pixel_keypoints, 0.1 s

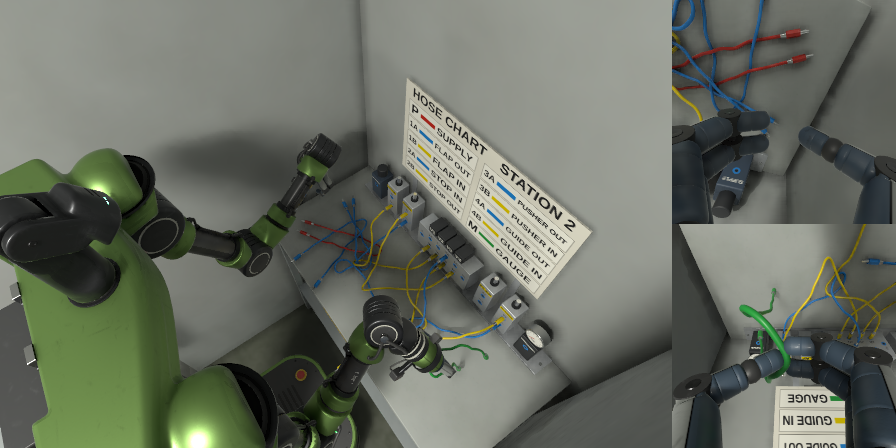R 224 289 956, 42 28 86, -61 -62 50, 0, tips 0 -8 130, 12 8 130, -12 8 132. L -62 -118 1371, 10 52 85, -74 -53 41, 24, tips 0 21 130, 12 -20 131, -12 -20 131. Base. Camera 1277, -10 -52 -85

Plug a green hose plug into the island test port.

R574694514590701513585691512t500508495i500495498m500493496 L474408500474438501486450499t500500500i500500500m500500500
